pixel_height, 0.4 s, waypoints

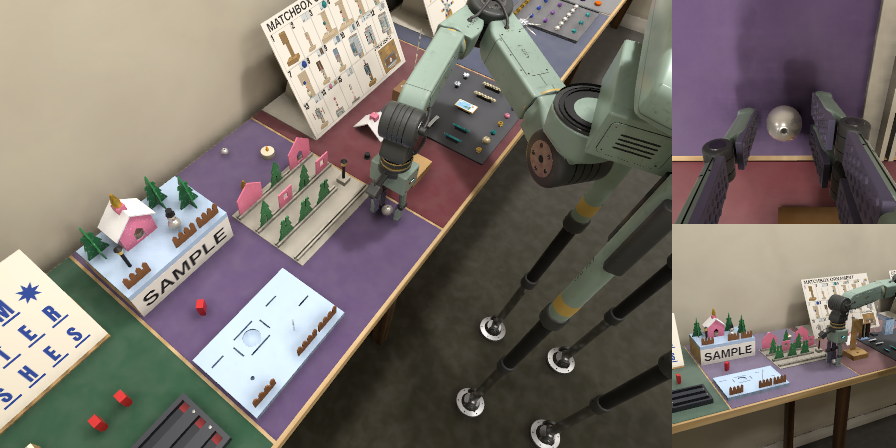R 119 805 616, 0 100 0, -78 0 62, 40. Base. Camera 827, 0 82 58, 100 0 0

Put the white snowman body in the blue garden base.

R387206022500499500460 B500500500
